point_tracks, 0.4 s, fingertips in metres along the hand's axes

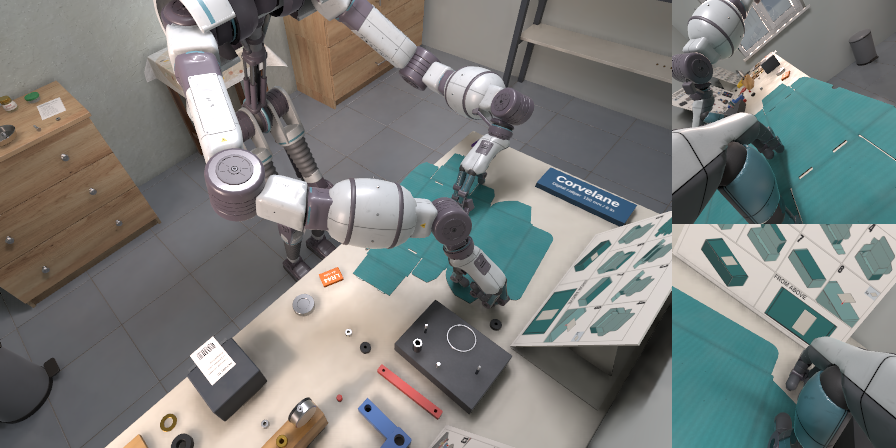R 340 171 986, 2 58 82, 74 54 -40, 21, tips 24 29 133, 25 87 135, 8 54 93. L 396 -100 1176, 9 72 69, 69 -55 48, 112, tips 22 8 153, 30 -124 154, 6 -125 155. Base. Camera 907, -10 -63 -77
0: (486.5, 268.6, 0.888)
1: (465.4, 287.0, 0.994)
2: (480.0, 297.1, 0.978)
3 thumb: (0.024, 0.029, 0.133)
4 index: (0.025, 0.087, 0.135)
5 middle: (0.008, 0.054, 0.093)
10: (475.6, 155.1, 1.093)
11: (480.8, 178.1, 1.207)
12: (457.3, 200.7, 1.144)
13 thumb: (0.022, 0.008, 0.153)
14 index: (0.030, -0.124, 0.154)
15 middle: (0.006, -0.125, 0.155)
base: (0.000, 0.000, 0.000)

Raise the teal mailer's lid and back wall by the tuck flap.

0: (485.9, 270.0, 0.894)
1: (465.1, 288.3, 1.000)
2: (479.6, 298.4, 0.984)
4 index: (0.025, 0.087, 0.134)
10: (475.6, 155.3, 1.094)
11: (480.5, 178.5, 1.208)
12: (457.3, 200.8, 1.145)
15 middle: (0.006, -0.125, 0.154)
base: (0.000, 0.000, -0.001)
